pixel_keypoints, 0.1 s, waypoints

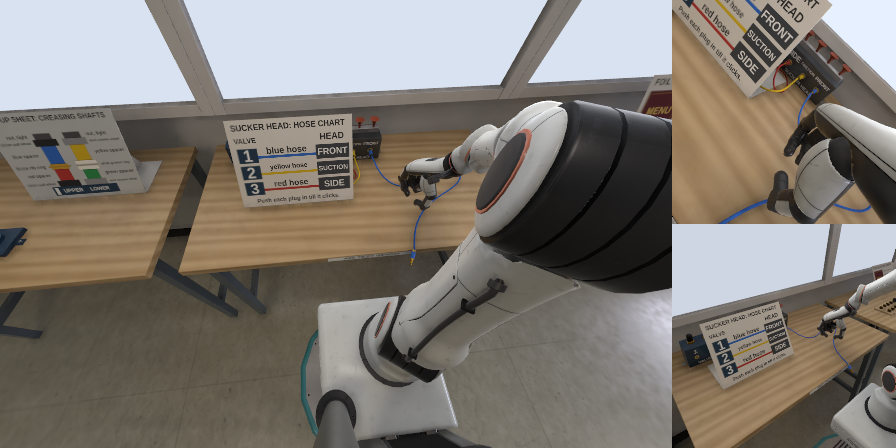R 260 -80 765, 2 65 76, -43 -68 60, 14, tips 24 42 154, 24 93 156, 9 62 106, -14 57 94, -30 55 84. Base. Camera 1518, 0 -56 -83

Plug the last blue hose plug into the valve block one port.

R585425494580473492571462499t500499500i501500500m500500500r500500500l500500500 B500501500
